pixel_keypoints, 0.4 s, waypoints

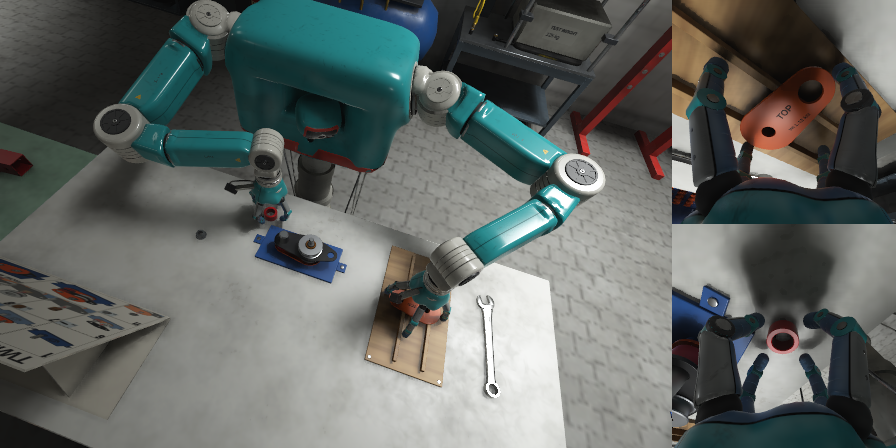R -173 -35 825, -13 56 82, 50 -68 54, 59, tips 0 -36 123, 36 0 123, 0 36 122, -36 0 123. L 186 186 725, -12 55 82, -90 -41 15, 124, tips 0 69 123, 75 0 122, 0 -68 124, -76 0 122. Base. Camera 703, 13 -56 -82

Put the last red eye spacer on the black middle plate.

R432437506424498503444466508t500500500i500500500m500500500r500500500 L603580465552589473613638466t500503500i514500492m500496500r488500493 B500500500
